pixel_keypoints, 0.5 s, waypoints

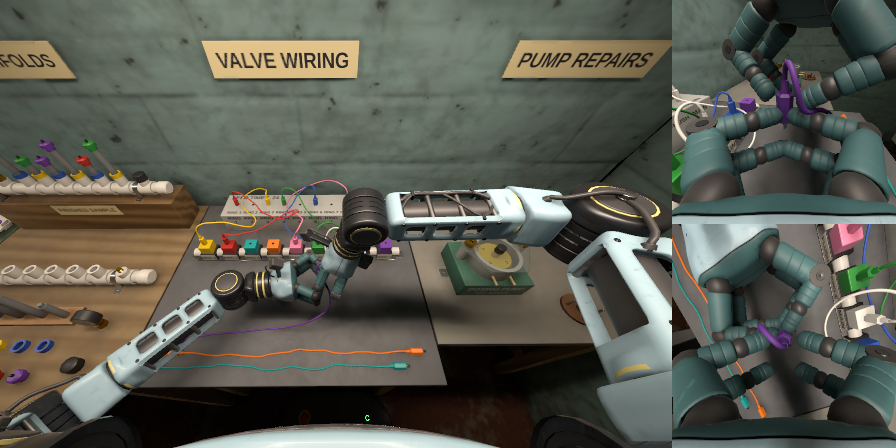R -10 114 509, -24 56 80, 32 -73 61, 21, tips 19 -19 109, 19 19 109, -19 19 109, -19 -19 109. L -13 119 525, 98 -12 15, 19 75 -63, 3, tips 19 10 109, 19 -9 109, -19 -4 106, -19 5 106. Base. Head 0 49. Camera 593, 0 -66 -75

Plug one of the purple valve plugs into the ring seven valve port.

R511538509492588502498562510t500499500i500500500m500500500r500500500 L442586500494578503493569495t500482483i500524472m500519478r500480478 B500500500
